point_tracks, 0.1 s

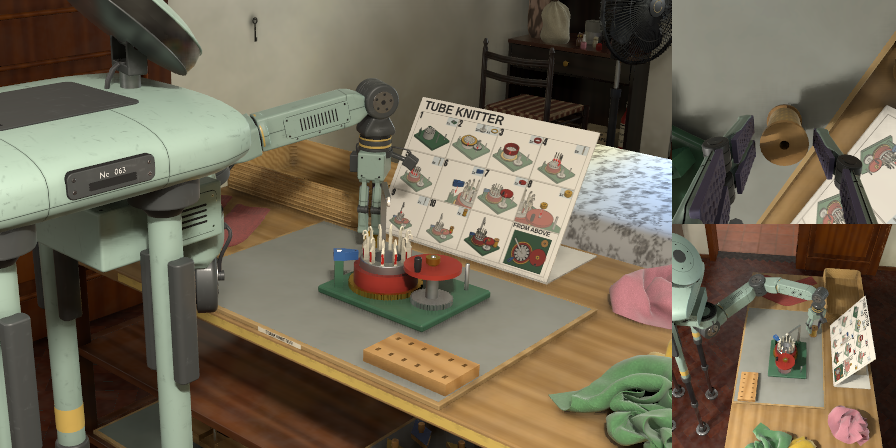R 73 -9 2031, -2 94 34, 22 -33 92, 56. Base. Camera 763, 1 -94 -34
0: (373.5, 160.5, 1.989)
1: (368.2, 224.9, 1.996)
2: (375.3, 212.3, 2.066)
base: (0.000, 0.000, 0.000)

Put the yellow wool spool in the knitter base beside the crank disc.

0: (373.8, 160.2, 1.989)
1: (370.6, 221.2, 2.014)
2: (374.0, 215.2, 2.047)
